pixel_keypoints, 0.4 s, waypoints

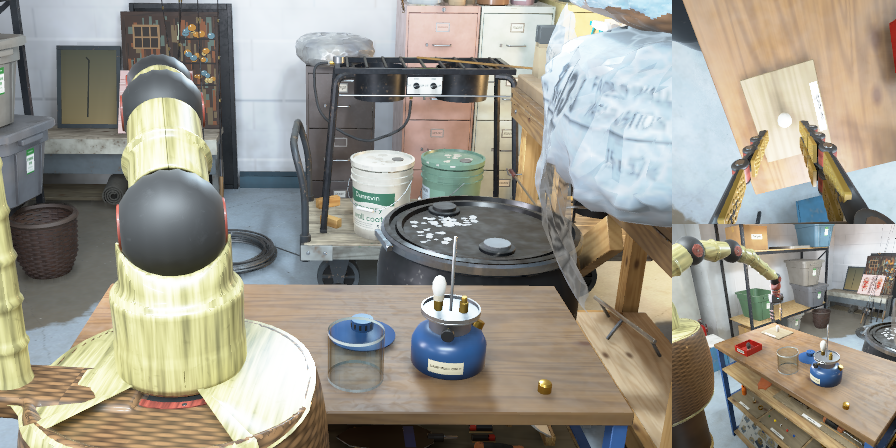R -375 88 1761, 0 94 33, -21 32 -92, 48. Camera 810, 1 -94 -35

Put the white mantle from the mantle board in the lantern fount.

R332485502341550502329567503
